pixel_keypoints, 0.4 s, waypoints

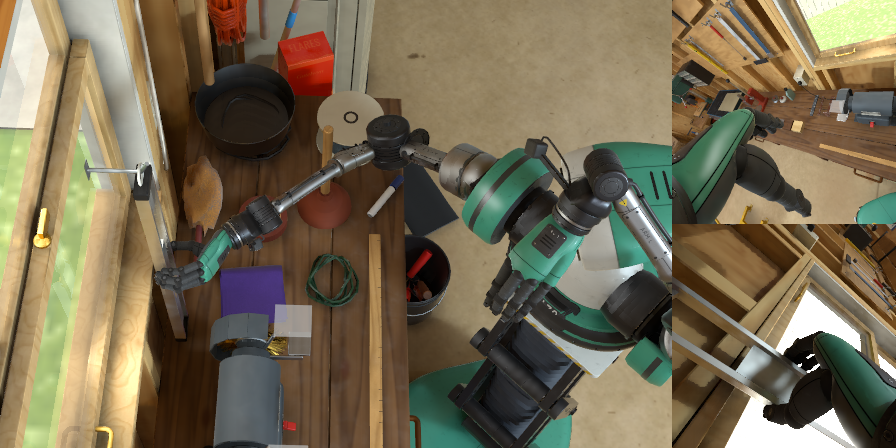R -340 82 1894, -100 0 2, -1 89 -45, 56, tips 16 9 125, 21 80 125, 4 79 125, -12 79 121, -27 77 109. L 272 82 1427, -4 49 87, 72 -59 37, 96, tips 15 12 123, 21 -106 124, 4 -106 125, -13 -107 122, -28 -104 102. Camera 2050, 4 -49 -87

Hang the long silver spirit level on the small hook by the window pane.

R390558498330538497328580500t497541490i500478495m500488497r501495500l500497500 L698523500
